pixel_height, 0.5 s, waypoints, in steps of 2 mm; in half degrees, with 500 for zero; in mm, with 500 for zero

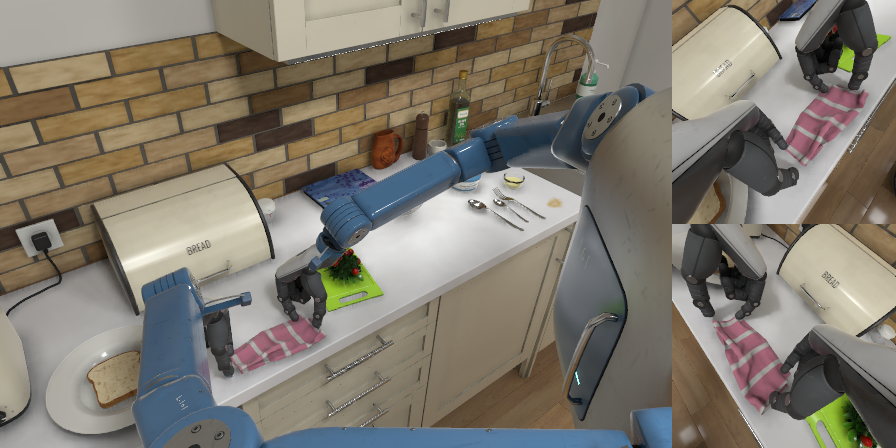R -84 827 802, 9 97 -23, -85 19 49, 23, tips 21 36 177, 21 98 179, 9 62 105, -14 57 94, -30 55 85. L -241 828 686, 17 97 -16, 18 -19 -97, 23, tips 21 -35 177, 21 -98 178, 9 -62 106, -14 -57 93, -30 -55 85. Camera 1765, -1 58 82, 100 2 0

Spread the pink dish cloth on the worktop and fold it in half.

R314328467499500499501t500500500i500500499m500500500r500500500l500500500 L235371467499500499501t500500500i500500500m500500500r500500500l500500500
